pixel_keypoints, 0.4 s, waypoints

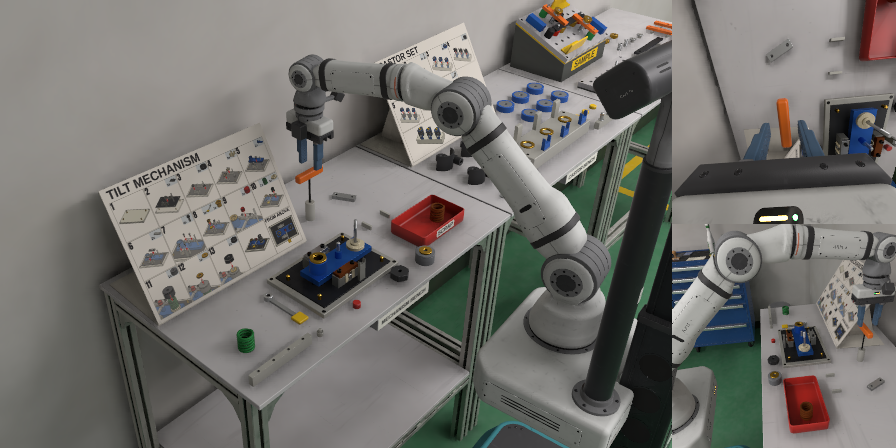R -61 -150 1830, 0 82 57, 73 39 -56, 39. Camera 1081, 0 -82 -57

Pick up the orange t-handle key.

R473383525465442524482454525
